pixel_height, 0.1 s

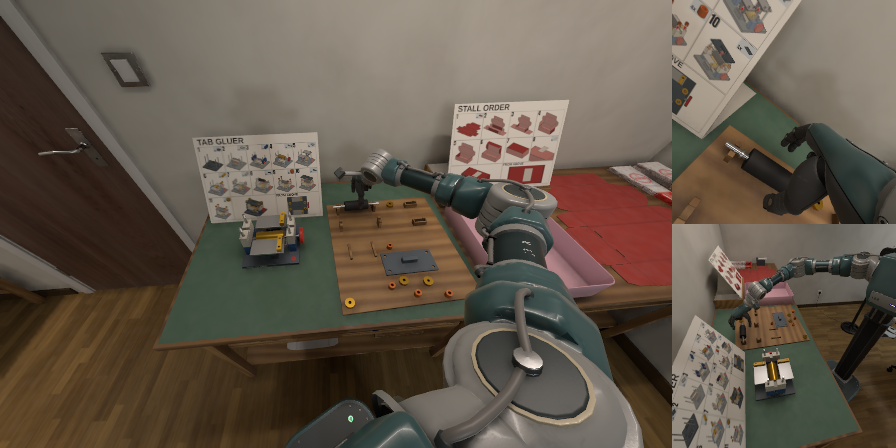R 80 536 630, -2 100 0, -14 0 99, 73, tips 15 4 125, 23 92 126, 6 92 125, -10 40 66, -22 39 60. Base. Head -30 47. Camera 620, 0 73 68, 100 0 0

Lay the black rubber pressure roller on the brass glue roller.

R356197079500500501482t500510500i500490500m500488500l500500500
